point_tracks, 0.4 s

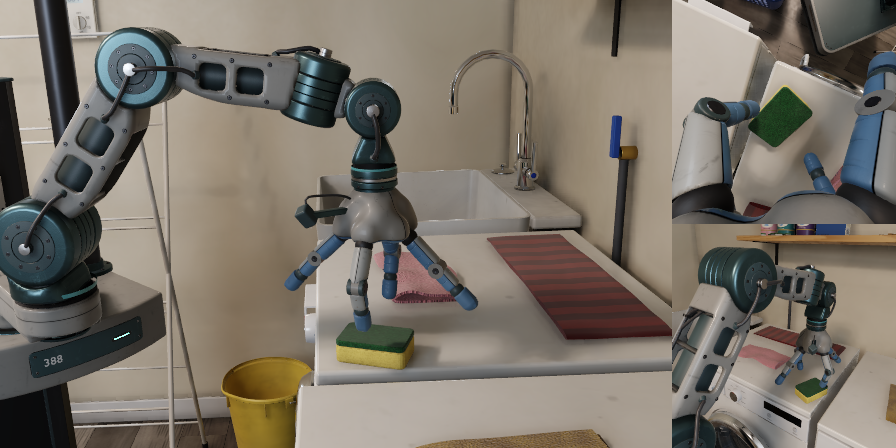R 55 106 934, 4 96 27, 36 -27 89, 91, tips 0 -55 157, 124 0 138, 0 55 158, -124 0 138. Camera 430, -3 -96 -27
0: (374.1, 215.4, 0.902)
1: (362.5, 317.2, 0.885)
2: (388.1, 287.1, 0.984)
3: (0.000, -0.055, 0.157)
4: (0.124, 0.000, 0.138)
5: (0.000, 0.055, 0.158)
6: (-0.124, 0.000, 0.138)

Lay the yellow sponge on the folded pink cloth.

0: (371.8, 218.1, 0.894)
1: (361.2, 321.2, 0.876)
2: (384.7, 290.0, 0.976)
